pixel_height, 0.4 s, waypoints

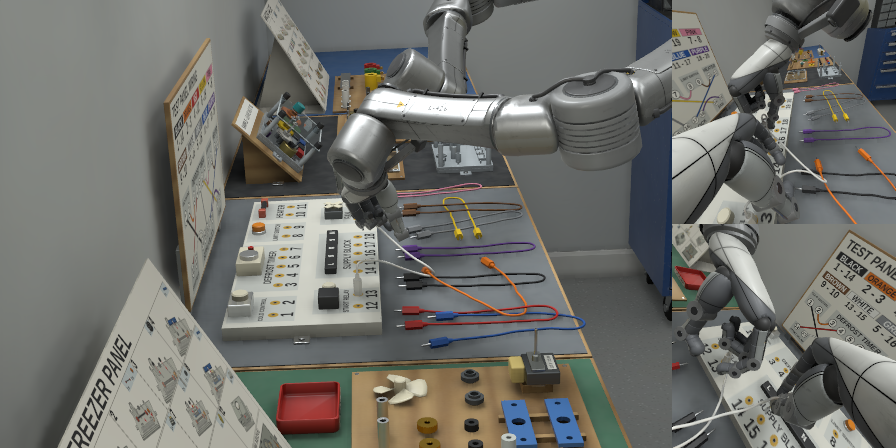R 10 612 1749, -2 100 -4, -91 -3 -41, 0, tips 17 41 134, 17 62 136, 7 48 68, -11 47 60. L 60 623 1653, 39 91 17, 40 0 -92, 12, tips 16 -30 122, 18 -71 124, 7 -47 80, -11 -43 71. Base. Camera 734, -2 34 94, 100 5 0

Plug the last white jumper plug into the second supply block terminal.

R355228082505490498500t505536481i508461478m500500500 L395238096492511518501t500500500i500500500m499500500r500500500 B500500499
